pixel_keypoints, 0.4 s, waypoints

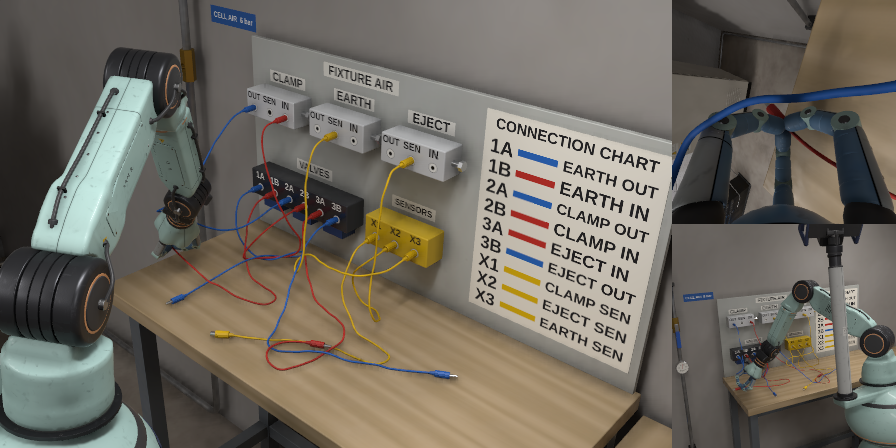R -369 50 1733, -31 43 85, 37 87 -31, 2, tips 0 -8 130, 9 3 132, -9 4 132. Base. Camera 880, 0 -89 -46

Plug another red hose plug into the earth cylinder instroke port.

R340473436331506439334515440t500503499i491496494m509496494 B500500500
